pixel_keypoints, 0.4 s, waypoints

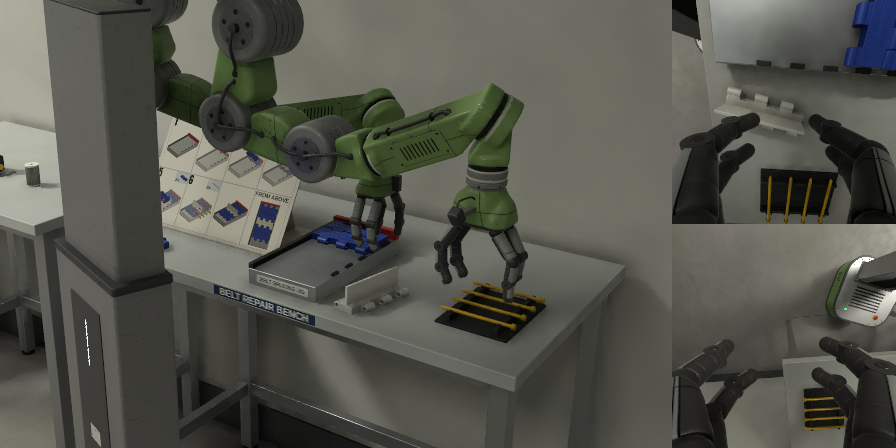R 216 84 1391, -2 94 35, -79 -23 57, 87, tips 18 -59 147, 18 44 146, -18 38 146, -18 -37 147. L 81 24 1841, -1 94 35, 52 -30 80, 49, tips 18 32 147, 18 -33 147, -18 -40 147, -18 55 147. Base. Camera 795, 1 -94 -35

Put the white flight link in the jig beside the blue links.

R647470499672596500612570498t500500500i500500499m500500500r500500500 L541435497543514495535527501t500491500i500509500m500515500r500482500
